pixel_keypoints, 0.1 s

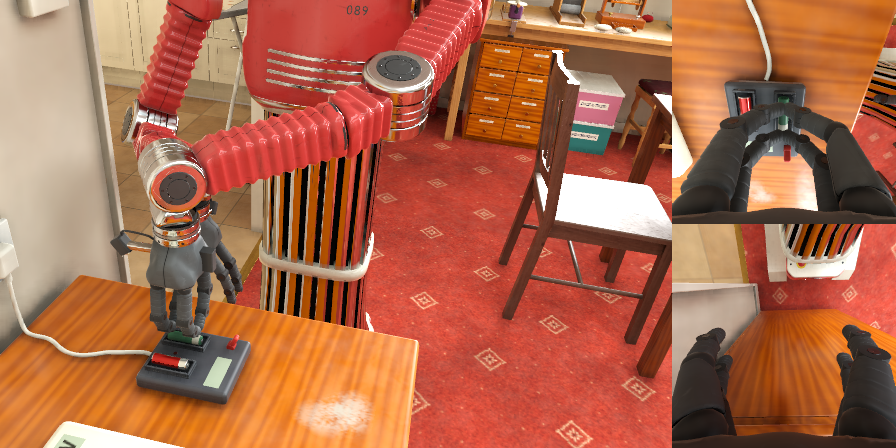R -258 111 1071, -8 85 52, 98 17 -13, 126, tips 18 -74 147, 18 74 147, -18 74 147, -18 -74 147. L -216 141 824, -7 85 53, 18 -51 84, 0, tips 18 5 146, 18 -5 146, -18 -6 146, -18 4 146. Camera 1410, 8 -85 -52

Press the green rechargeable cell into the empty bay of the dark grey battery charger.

R358507500 L343525488353622491345639486t500503499i500501497m500502497r500499497
